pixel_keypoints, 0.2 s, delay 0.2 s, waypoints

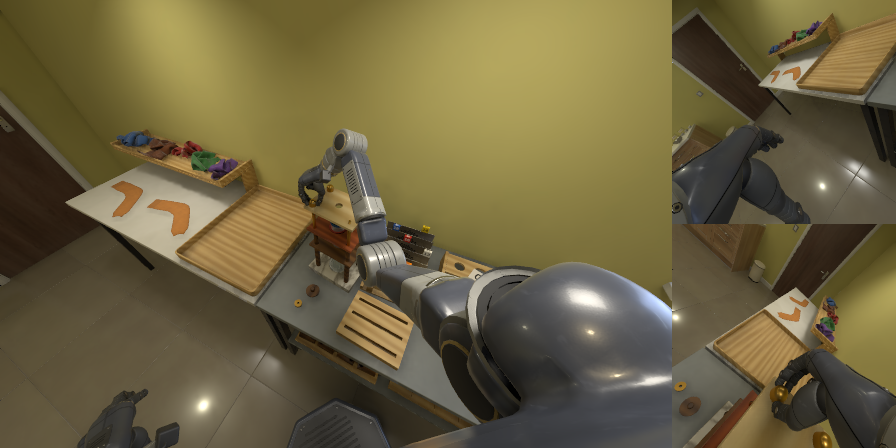R -75 -74 731, 0 70 72, -94 -25 25, 17, tips 14 30 124, 24 63 126, 6 62 125, -10 40 66, -21 39 59. L -380 402 454, -9 62 78, 67 62 -42, 96, tips 15 12 123, 21 -106 124, 4 -106 125, -13 -107 122, -28 -104 102. Base. Head -26 46. Camera 860, 0 -70 -72

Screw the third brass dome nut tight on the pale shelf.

R473417499478467499474463500t503522492i498487495m500490495r500500497l501501498 L271802500t500500500 B500500500
